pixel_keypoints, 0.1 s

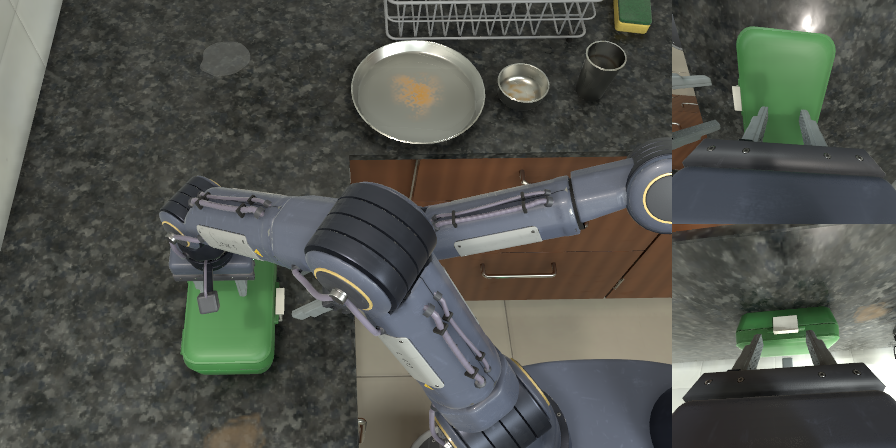R -52 102 1051, -67 37 65, 1 87 -49, 62. L -168 95 1035, 1 49 87, -100 2 0, 45. Camera 1055, 0 -49 -87

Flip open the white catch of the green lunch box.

R516562503463564503462638503 L375541504366596503409595503
